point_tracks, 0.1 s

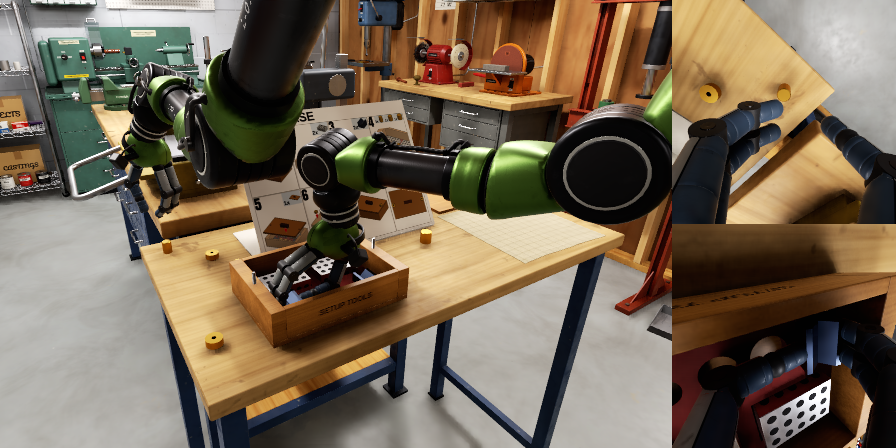R -48 127 704, -42 90 13, -74 -26 -62, 23, tips 0 10 133, 12 50 147, -12 50 147. L -347 -32 863, 3 92 40, -92 -13 37, 33, tips 0 41 145, 12 -9 146, -12 -9 146. Base. Camera 427, 0 -91 -41
0: (336.0, 234.9, 0.689)
1: (315.3, 304.2, 0.717)
2: (293.9, 300.3, 0.690)
3: (0.000, 0.010, 0.133)
4: (0.012, 0.050, 0.147)
5: (-0.012, 0.050, 0.147)
10: (145.7, 146.4, 0.815)
11: (147.8, 205.1, 0.873)
12: (168.7, 208.3, 0.853)
13: (0.000, 0.041, 0.145)
14: (0.012, -0.009, 0.146)
15: (-0.012, -0.009, 0.146)
base: (0.000, 0.000, 0.000)

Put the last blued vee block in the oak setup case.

0: (336.0, 234.7, 0.689)
1: (311.8, 303.4, 0.713)
2: (297.5, 300.7, 0.695)
3: (0.000, 0.024, 0.121)
4: (0.012, 0.029, 0.145)
5: (-0.012, 0.029, 0.145)
10: (145.8, 146.4, 0.815)
11: (148.0, 205.1, 0.873)
12: (168.8, 208.3, 0.854)
15: (-0.012, -0.009, 0.145)
